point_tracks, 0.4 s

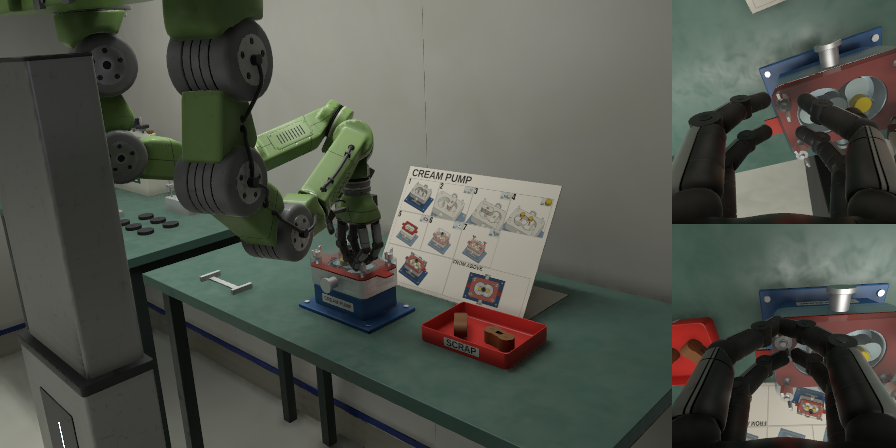R 52 79 1372, 7 96 29, -66 -17 73, 0, tips 20 -6 146, 18 0 143, -18 13 148, -18 -1 144. L 14 12 1522, 7 96 29, 40 24 -89, 24, tips 19 20 146, 18 -20 147, -18 -20 147, -18 20 147. Base. Camera 1465, -7 -96 -29
0: (356.3, 205.5, 1.338)
1: (362.9, 261.5, 1.365)
2: (356.3, 259.5, 1.380)
3: (0.020, -0.006, 0.146)
4: (0.018, 0.000, 0.143)
5: (-0.018, 0.013, 0.148)
6: (-0.018, -0.001, 0.144)
10: (337.5, 177.9, 1.488)
11: (344.9, 230.5, 1.503)
12: (337.2, 225.9, 1.542)
13: (0.019, 0.020, 0.146)
14: (0.018, -0.020, 0.147)
15: (-0.018, -0.020, 0.147)
16: (-0.018, 0.020, 0.147)
base: (0.000, 0.000, 0.000)

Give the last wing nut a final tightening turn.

0: (357.2, 205.0, 1.339)
1: (362.4, 261.5, 1.364)
2: (358.8, 258.7, 1.382)
3: (0.019, 0.012, 0.135)
4: (0.018, -0.016, 0.131)
5: (-0.018, -0.021, 0.128)
6: (-0.018, 0.020, 0.130)
10: (337.4, 177.9, 1.490)
11: (344.8, 230.5, 1.504)
12: (337.1, 225.9, 1.543)
13: (0.019, 0.019, 0.147)
15: (-0.018, -0.019, 0.147)
16: (-0.018, 0.021, 0.147)
